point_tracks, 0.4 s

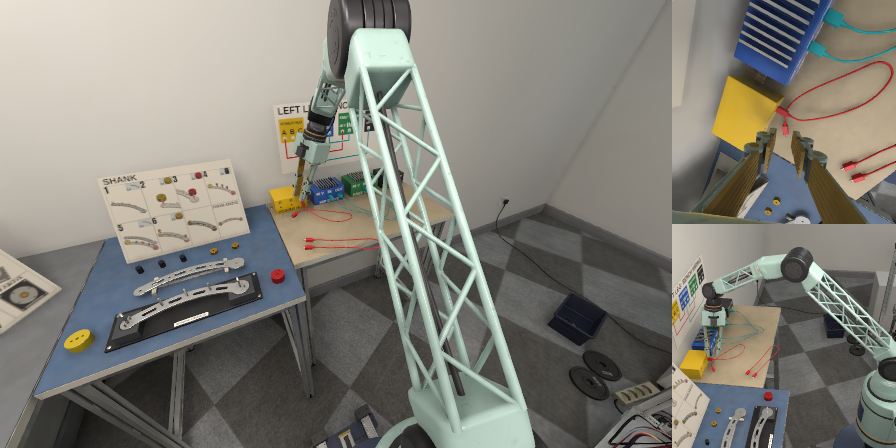R -155 -132 1036, -30 81 51, 69 55 -46, 31. Base. Camera 614, 0 -81 -59
0: (305.7, 166.6, 0.975)
1: (295.5, 189.5, 1.048)
2: (302.9, 195.3, 1.024)
base: (0.000, 0.000, 0.000)

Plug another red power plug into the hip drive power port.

0: (304.0, 172.7, 0.993)
1: (293.3, 195.9, 1.057)
2: (302.4, 200.8, 1.042)
